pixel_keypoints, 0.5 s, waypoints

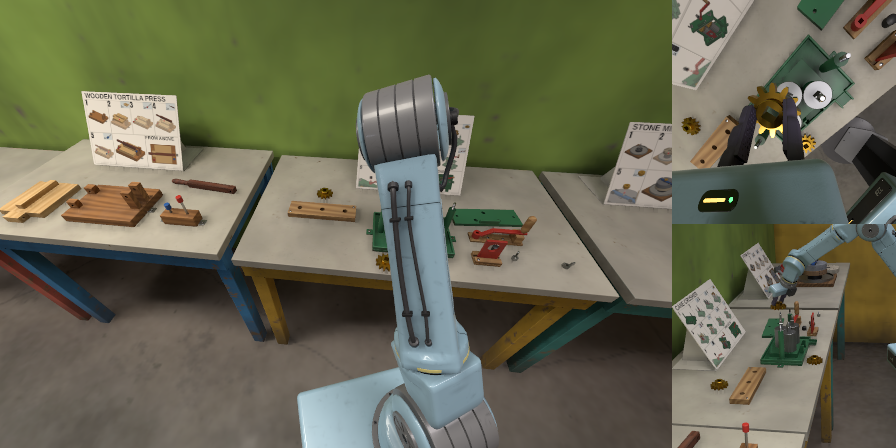R 261 -132 787, 35 34 87, 73 48 -48, 31. Base. Camera 695, 0 -71 -71

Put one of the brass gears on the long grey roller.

R591404501588434493595439514 B500500500
